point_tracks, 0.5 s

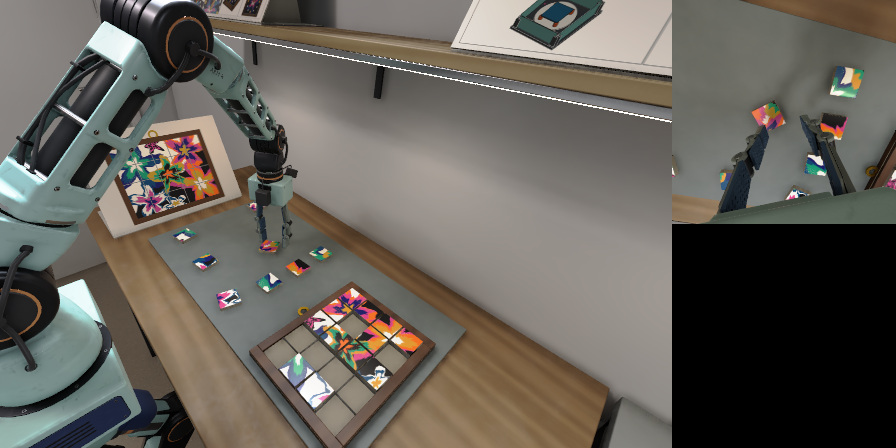R -171 37 879, -5 83 55, 95 21 -23, 58. Base. Camera 598, 6 -83 -56
0: (270.7, 198.3, 0.813)
1: (260.7, 233.1, 0.888)
2: (286.1, 239.3, 0.870)
base: (0.000, 0.000, 0.000)

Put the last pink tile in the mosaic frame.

0: (264.8, 199.0, 0.838)
1: (254.8, 233.9, 0.908)
2: (281.2, 237.1, 0.901)
